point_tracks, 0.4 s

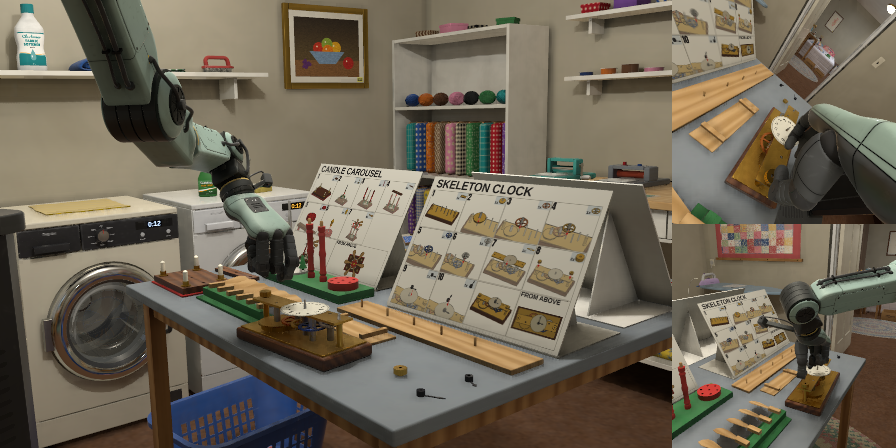R -119 104 1276, 2 99 16, 66 11 -75, 17, tips 22 31 129, 23 82 130, 8 52 89, -13 49 79. Base. Camera 415, -3 -99 -16
0: (268.0, 215.2, 1.256)
1: (264.8, 277.9, 1.289)
2: (276.5, 281.2, 1.262)
3: (0.022, 0.031, 0.129)
4: (0.023, 0.082, 0.130)
5: (0.008, 0.052, 0.089)
6: (-0.013, 0.049, 0.079)
base: (0.000, 0.000, 0.000)

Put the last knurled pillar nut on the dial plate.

0: (297.2, 216.9, 1.201)
1: (290.6, 283.3, 1.227)
2: (308.7, 285.1, 1.211)
3: (0.021, 0.031, 0.129)
5: (0.007, 0.053, 0.089)
